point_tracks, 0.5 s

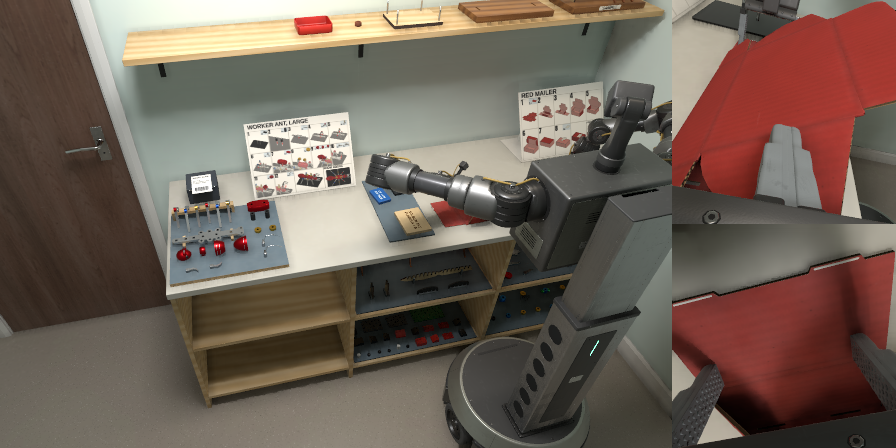R 888 -131 1987, -32 76 57, 23 64 -73, 100. L 549 -119 1813, 91 11 39, 24 64 -73, 0. Base. Camera 2037, 0 -75 -66
0: (571.5, 166.3, 1.919)
1: (545.9, 182.0, 2.031)
2: (562.4, 199.7, 1.944)
10: (456.9, 186.4, 1.766)
11: (484.5, 192.4, 1.806)
12: (482.1, 189.2, 1.821)
base: (0.000, 0.000, 0.000)

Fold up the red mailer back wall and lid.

0: (570.5, 169.0, 1.928)
1: (545.0, 184.5, 2.040)
2: (561.3, 202.2, 1.952)
10: (456.1, 184.0, 1.770)
11: (483.7, 190.1, 1.810)
12: (481.2, 186.9, 1.825)
